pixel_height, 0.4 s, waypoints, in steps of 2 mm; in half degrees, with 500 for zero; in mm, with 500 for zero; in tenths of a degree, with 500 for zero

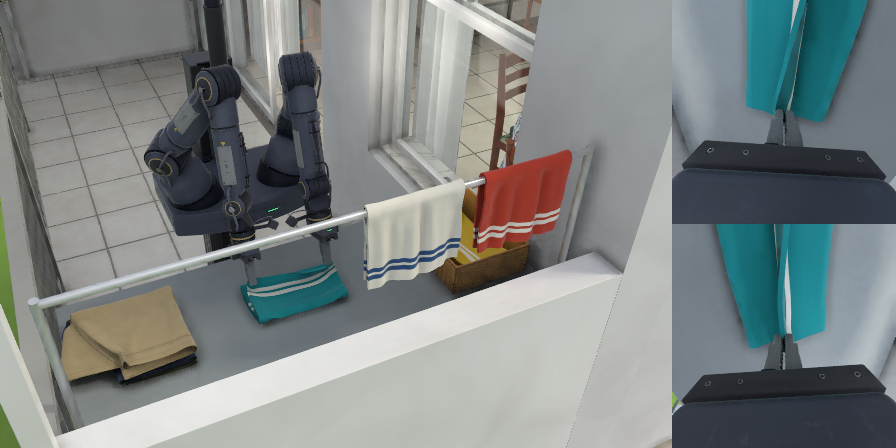R -237 1272 1424, 13 95 -29, 41 -32 -85, 4. L -31 1270 1508, 14 94 -30, -41 33 85, 3. Base. Camera 2143, 0 60 80, 100 0 0

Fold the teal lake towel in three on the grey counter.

R249280425496500498498 L323260425497500499499 B500500500
